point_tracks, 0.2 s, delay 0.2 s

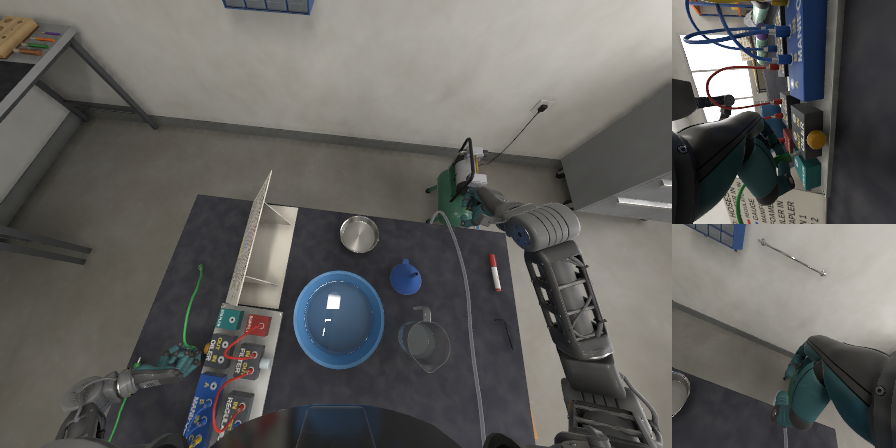R 348 -31 619, -16 32 94, 24 -90 35, 12, tips 17 28 107, 17 66 107, 7 44 74, -10 41 66. L -428 364 677, 34 -53 78, -92 -37 15, 1, tips 18 -36 105, 18 -59 107, 6 -45 63, -10 -43 56. Base. Head 0 69. Camera 855, 0 -36 -93
0: (497.1, 192.5, 0.506)
1: (460.6, 217.0, 0.613)
2: (461.2, 206.7, 0.624)
3: (0.017, 0.028, 0.107)
4: (0.017, 0.066, 0.107)
5: (0.007, 0.044, 0.074)
6: (-0.010, 0.041, 0.066)
10: (155.0, 387.0, 0.584)
11: (190.5, 341.8, 0.679)
12: (196.2, 345.0, 0.676)
13: (0.018, -0.036, 0.105)
14: (0.018, -0.059, 0.107)
15: (0.006, -0.045, 0.063)
16: (-0.010, -0.043, 0.056)
base: (0.000, 0.000, 0.000)
head: (0.000, 1.200)

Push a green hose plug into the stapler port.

0: (497.2, 192.3, 0.506)
1: (460.6, 216.8, 0.613)
2: (461.2, 206.7, 0.624)
6: (-0.010, 0.041, 0.065)
10: (190.6, 356.7, 0.612)
11: (220.7, 317.7, 0.707)
12: (226.0, 320.7, 0.704)
13: (0.020, -0.052, 0.097)
14: (0.022, -0.043, 0.098)
